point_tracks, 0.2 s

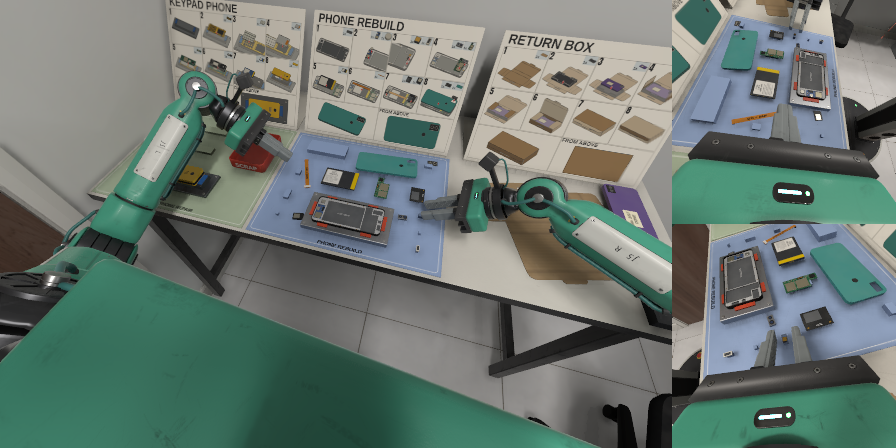R 211 -32 639, -74 7 67, 40 -75 52, 23. L -115 -159 648, 79 51 34, -27 79 -55, 0. Base. Camera 534, 0 -58 -81
0: (486.1, 202.5, 0.559)
1: (425.8, 215.8, 0.628)
2: (430.2, 202.1, 0.651)
10: (237.5, 120.9, 0.607)
11: (283.2, 156.8, 0.642)
12: (286.5, 151.2, 0.653)
base: (0.000, 0.000, 0.000)

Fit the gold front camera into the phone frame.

0: (483.0, 204.5, 0.565)
1: (423.0, 218.9, 0.632)
2: (428.5, 202.6, 0.659)
10: (237.5, 120.9, 0.607)
11: (283.2, 156.9, 0.642)
12: (286.5, 151.1, 0.653)
